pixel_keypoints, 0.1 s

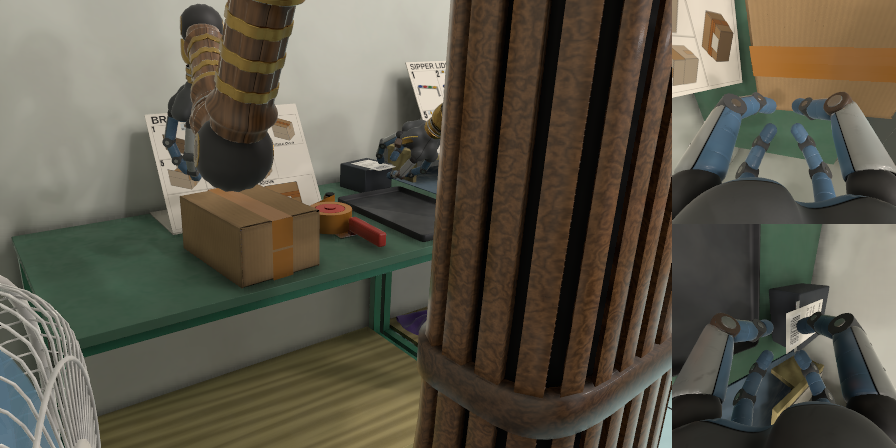R 168 -171 1717, -52 45 73, 19 -76 62, 53, tips 0 -35 179, 38 0 179, 0 38 179, -38 0 179. L -281 -117 1222, -10 90 43, 99 14 -6, 39, tips 0 29 179, 29 0 179, 0 -30 179, -29 0 179. Base. Camera 1296, 1 -94 -33

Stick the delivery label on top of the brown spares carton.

R576380507550425509554402506t500503500i495500499m500495499r505500499 L365331500380418500350412500t500500500i500500500m500500500r500500500 B500500500
